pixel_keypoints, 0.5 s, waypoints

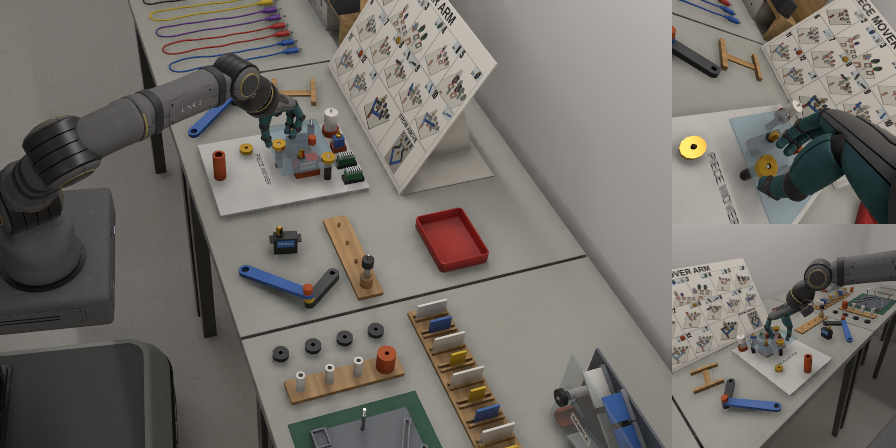R -103 -160 1645, -4 71 71, 71 -48 52, 36, tips 13 15 104, 18 63 105, 4 64 105. Camera 1134, 4 -71 -71

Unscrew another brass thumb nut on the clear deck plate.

R442288500426367509460370491t500500500m500500500
